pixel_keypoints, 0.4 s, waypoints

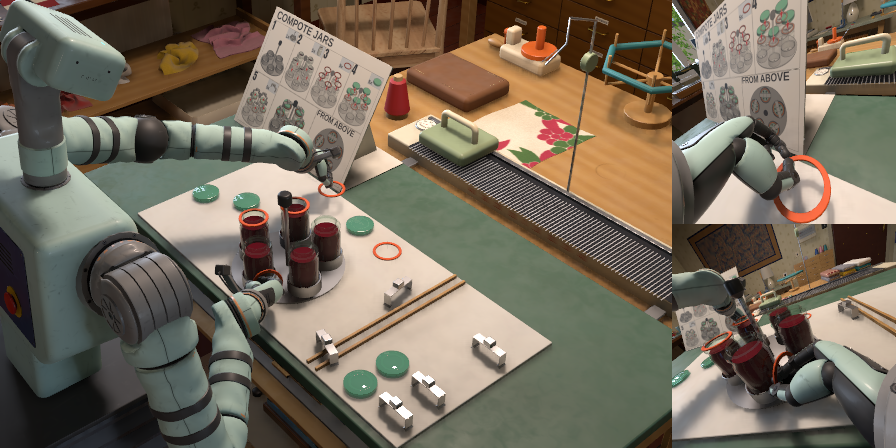R -153 112 1761, -41 -12 90, 91 -14 39, 1, tips 13 33 104, 18 45 105, 4 47 106. L -12 -91 2044, 43 70 57, 8 60 -80, 0, tips 15 -30 91, 17 -43 92, 6 -37 56. Base. Camera 1195, -1 -80 -60

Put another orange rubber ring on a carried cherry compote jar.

R440587479413576481421574480t501511496i500493498m499496498 L469375500t500497499i500503499m500500500 B500500500
